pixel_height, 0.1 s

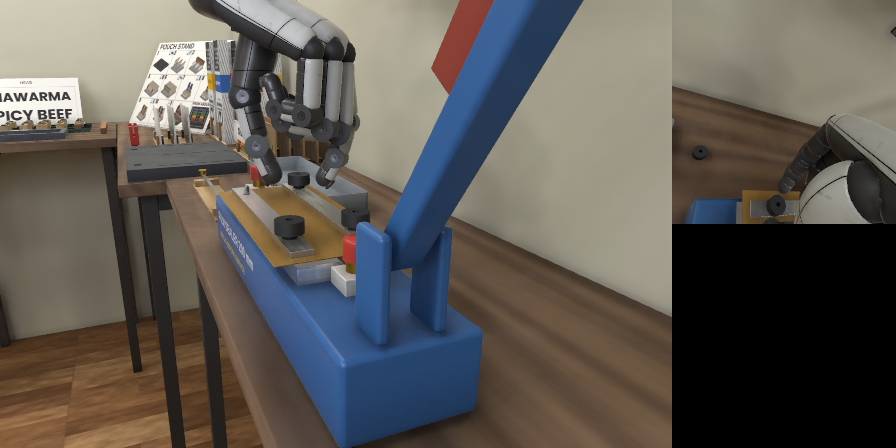R -39 102 505, -1 100 1, 99 1 -13, 17, tips 22 40 176, 22 95 178, 9 61 105, -14 57 94, -31 56 84. Base. Camera 205, 0 31 95, 100 0 0

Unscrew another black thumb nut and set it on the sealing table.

R298166103499542500501t500500500i500500500m500500500r500500500l500500500 B500500500
